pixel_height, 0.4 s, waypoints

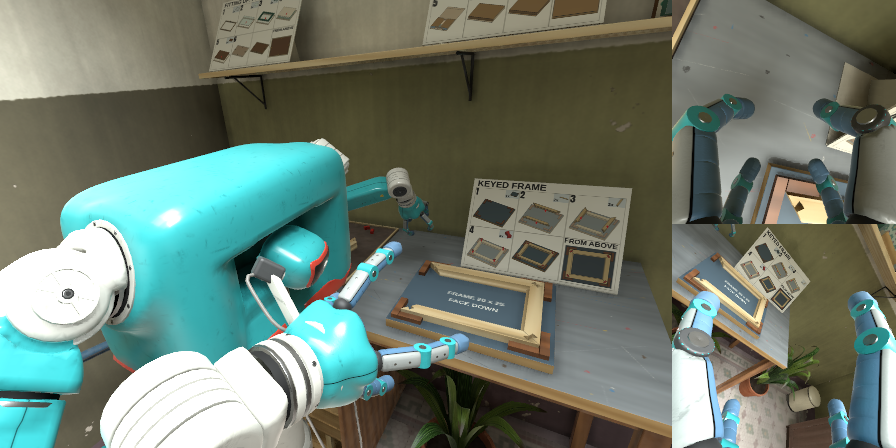R 35 233 293, 64 24 73, 76 -7 -65, 126, tips 0 -73 123, 72 0 123, 0 72 123, -72 0 123. L 243 475 1091, 39 81 43, 68 -57 46, 68, tips 0 41 123, 41 0 123, 0 -40 124, -41 0 123. Base. Camera 620, -3 39 92, 100 8 0

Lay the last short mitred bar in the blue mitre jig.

R388318387 L388222140468449507501t500500500i501500500m500500500r500500500 B500500500
